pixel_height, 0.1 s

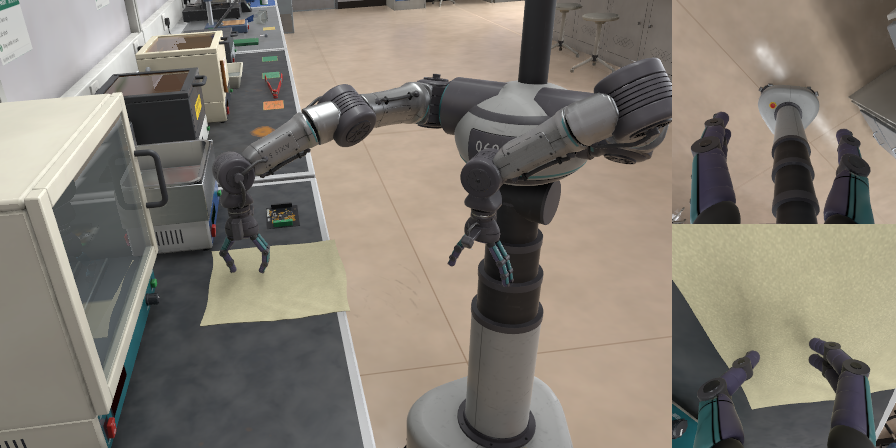R -186 537 878, 2 99 -10, 100 -3 -2, 40, tips 0 -26 96, 8 26 97, -8 26 97. L 206 527 816, 0 100 0, -78 0 62, 83, tips 0 50 96, 8 -49 97, -8 -49 97. Camera 569, -3 47 88, 100 6 0

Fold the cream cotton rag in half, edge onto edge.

R246272017499499499499t500500500i500500500m500500500 L478269042
